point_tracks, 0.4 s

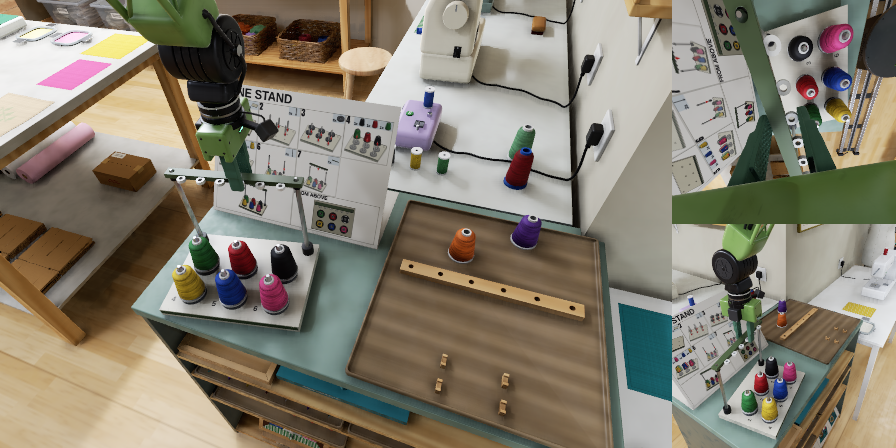R -170 -76 725, 5 68 73, -17 72 -67, 33. Camera 683, -6 -68 -73
0: (224.6, 123.7, 0.637)
1: (246.0, 171.6, 0.742)
2: (236.5, 190.6, 0.707)

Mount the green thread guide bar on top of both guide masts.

0: (224.9, 124.7, 0.639)
1: (245.4, 174.1, 0.740)
2: (237.6, 189.6, 0.711)
